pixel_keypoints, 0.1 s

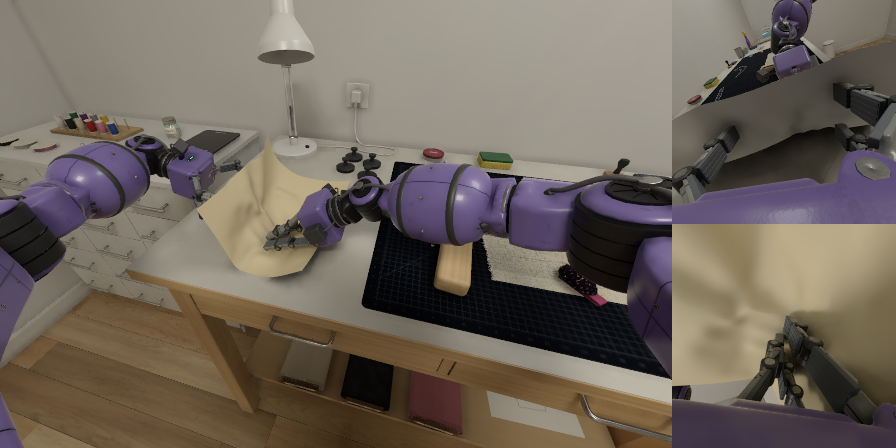R -139 28 626, -83 30 47, 52 73 45, 2. L -195 -68 617, 94 34 2, -24 68 -69, 128. Camera 429, 0 -78 -63

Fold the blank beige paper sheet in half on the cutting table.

R481493501435511498443524503 L369423485404484478433427500
